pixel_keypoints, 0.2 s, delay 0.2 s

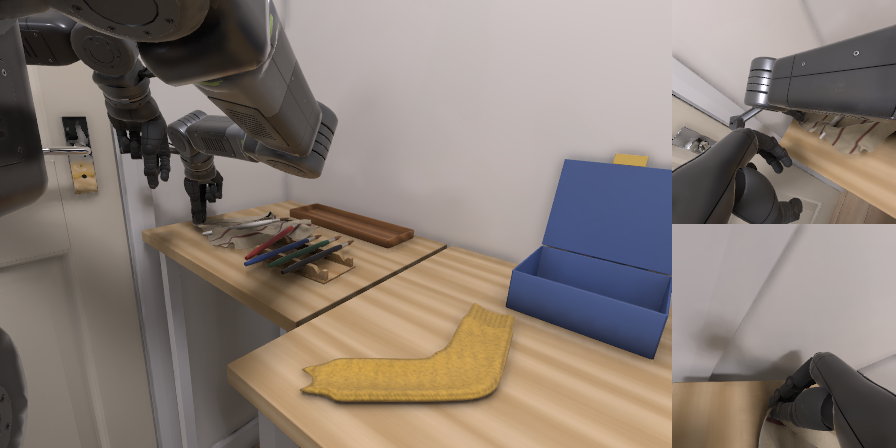R -318 -20 871, -3 95 30, -22 -30 93, 0, tips 15 40 126, 25 48 125, 8 51 127, -10 43 56, -22 42 51. L -300 -79 624, -4 95 31, 27 30 -92, 38, tips 15 -20 125, 24 -73 126, 7 -73 125, -10 -40 66, -22 -39 60. Base. Camera 273, 3 -95 -30

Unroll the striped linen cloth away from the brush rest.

R359410500362492485365483515t500485497i499521501m499517498r500499506l501498507 L312315500317433496323423503t500501500i500499500m500501500r500500500l500500500 B500500500
